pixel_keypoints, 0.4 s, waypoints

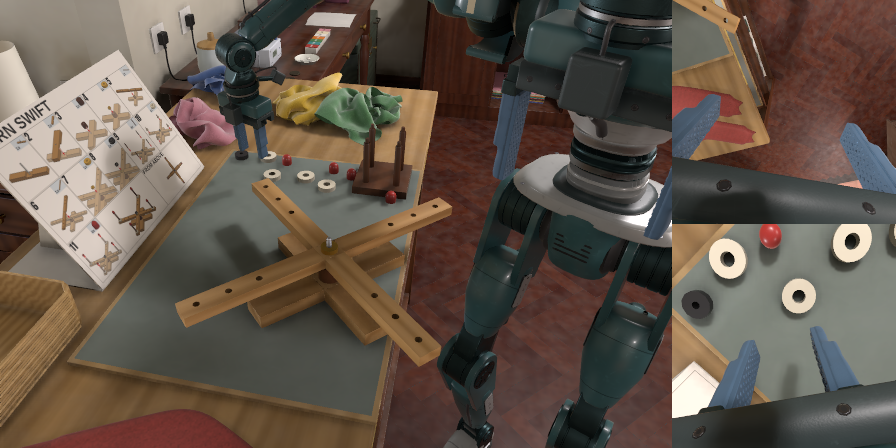R -176 -161 1157, 6 77 64, 78 36 -51, 47. L 186 -27 421, 0 80 59, 74 40 -54, 110. Base. Camera 645, 0 -80 -59

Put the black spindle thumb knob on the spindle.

R397303587390375566417378589 L786211500 B500500500
